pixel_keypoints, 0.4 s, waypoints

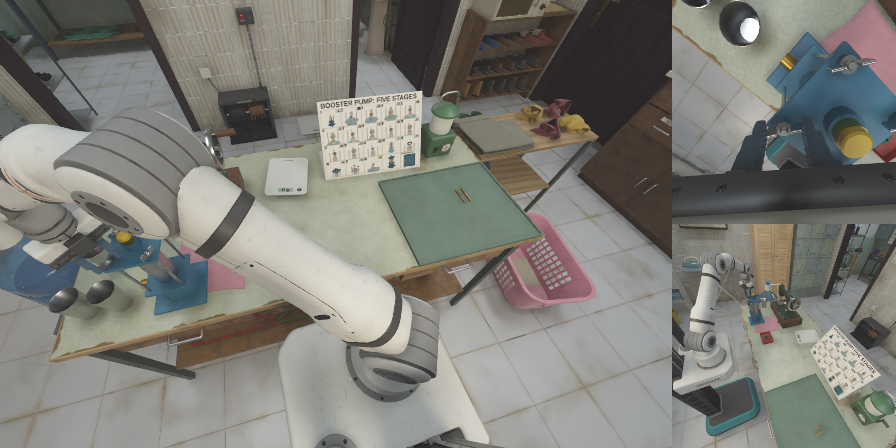R -514 82 589, 0 59 81, 47 -71 52, 35. Base. Camera 801, 0 -58 -81

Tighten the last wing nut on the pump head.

R225508499255572492284535505 B500500500
